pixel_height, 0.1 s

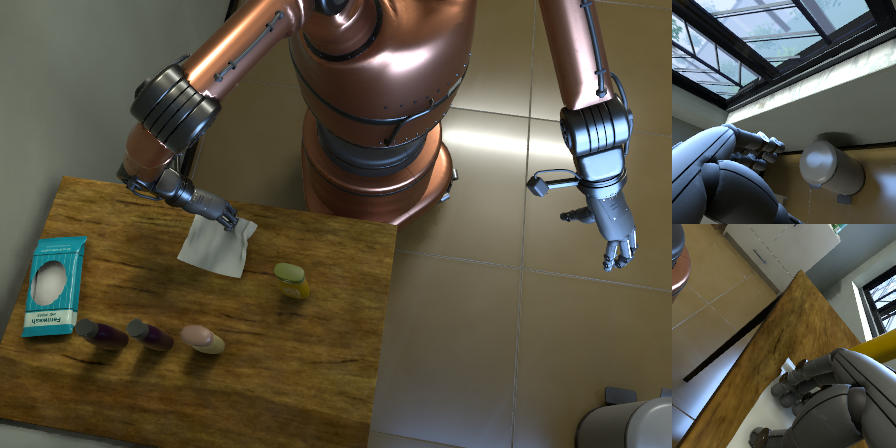R -268 1117 450, 3 100 0, 95 -3 -32, 30, tips 13 18 105, 18 60 105, 3 61 105, -10 61 102. L 373 838 292, 0 100 0, -58 0 81, 81, tips 13 10 103, 18 -89 104, 3 -89 105, -11 -90 102. Camera 1131, -2 93 36, 100 2 0

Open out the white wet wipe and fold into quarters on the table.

R221216011500500500503t500498500i500502500m500502500r500502500 L587239292
